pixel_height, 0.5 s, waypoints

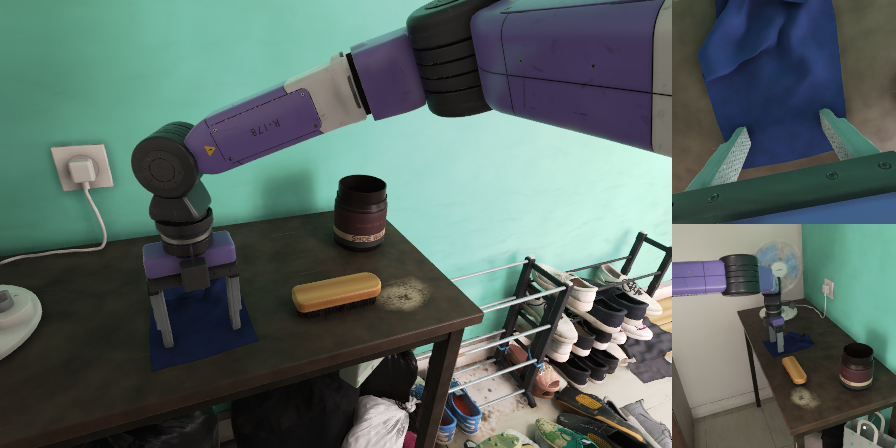R -180 427 448, 1 100 0, 91 -1 42, 84. Camera 443, 2 48 88, 100 -4 0

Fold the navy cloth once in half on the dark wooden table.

R202329011500500500500
